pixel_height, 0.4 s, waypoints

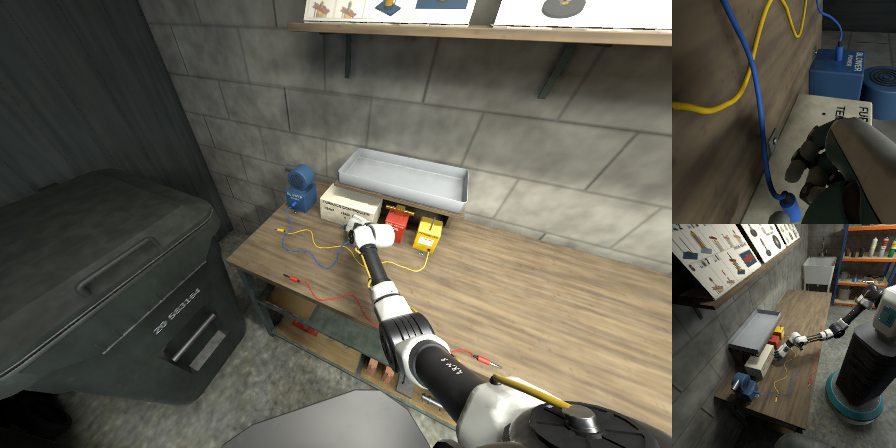R 103 637 651, 31 65 70, -92 1 40, 14, tips 17 26 106, 17 68 108, 6 44 74, -10 40 66, -22 39 60. Base. Camera 676, 1 68 73, 100 -1 0

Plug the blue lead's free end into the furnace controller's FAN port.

R358229041500500500492t501505500i500494500m500500500l500500500 B500500500
